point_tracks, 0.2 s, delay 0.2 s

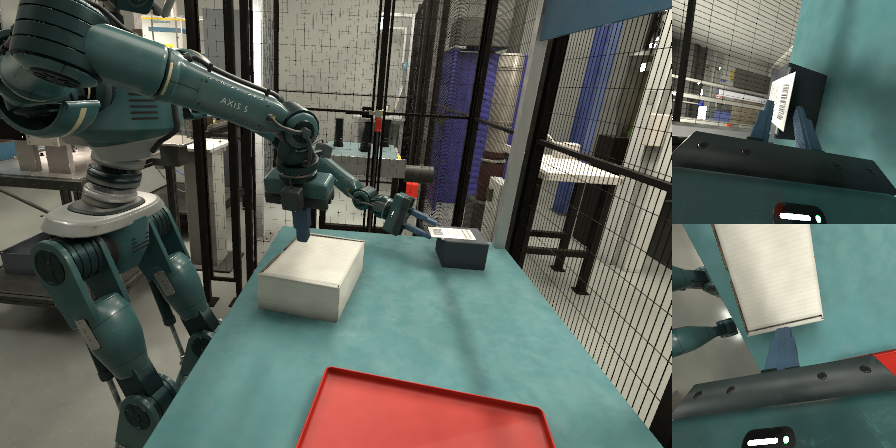R -61 18 741, 2 82 57, 96 14 -23, 0. L 255 13 1088, 82 43 -39, -30 89 35, 28. Base. Camera 442, 5 -94 -34
0: (297.5, 175.0, 0.673)
1: (297.1, 232.1, 0.743)
2: (307.3, 233.7, 0.739)
10: (390.5, 209.5, 1.135)
11: (425.7, 235.6, 1.097)
12: (432.5, 219.9, 1.080)
base: (0.000, 0.000, 0.000)

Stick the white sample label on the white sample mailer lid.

0: (297.5, 175.1, 0.673)
1: (297.1, 232.3, 0.743)
2: (307.3, 233.8, 0.739)
10: (390.4, 209.5, 1.135)
11: (427.6, 231.1, 1.092)
12: (430.4, 224.5, 1.085)
